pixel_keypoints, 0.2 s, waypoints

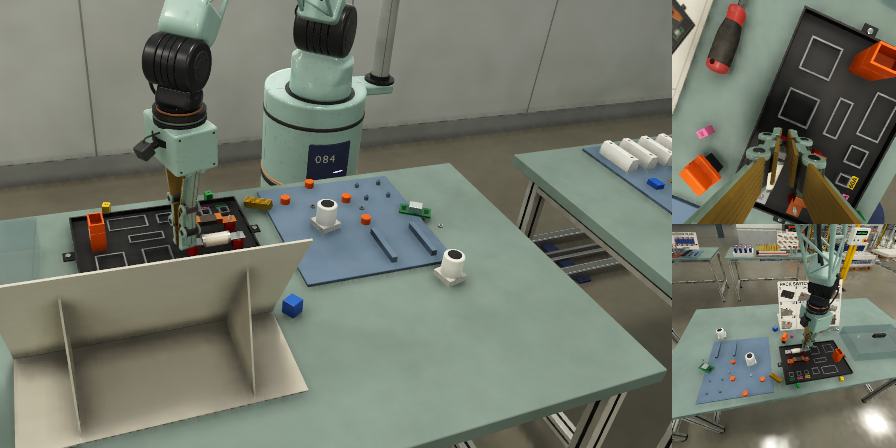R -284 20 1285, -9 83 55, -62 -48 63, 9. Base. Camera 1617, 10 -82 -56

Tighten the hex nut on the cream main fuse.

R346430503349516504348508502 B500500500
